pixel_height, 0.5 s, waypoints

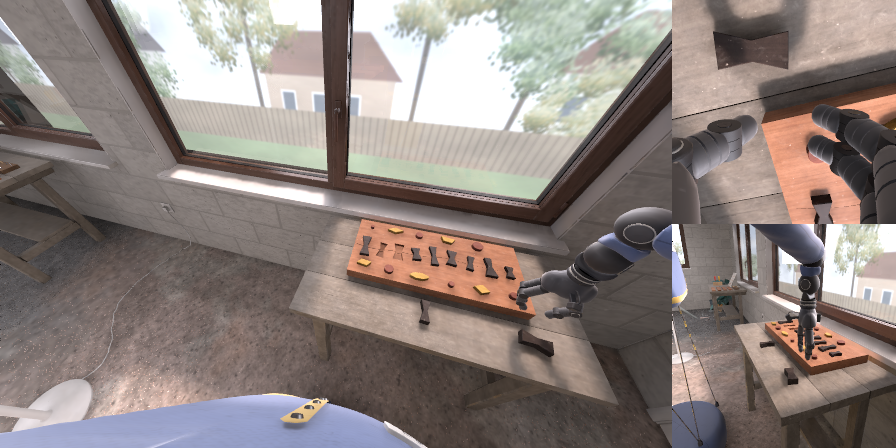R 639 697 318, 0 100 0, -84 0 55, 47, tips 0 -36 177, 15 34 178, -15 34 178. Base. Camera 798, 0 71 71, 100 1 0

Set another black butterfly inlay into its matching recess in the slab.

R546321099500601500501t500500500i500501500m500501500 B500500500
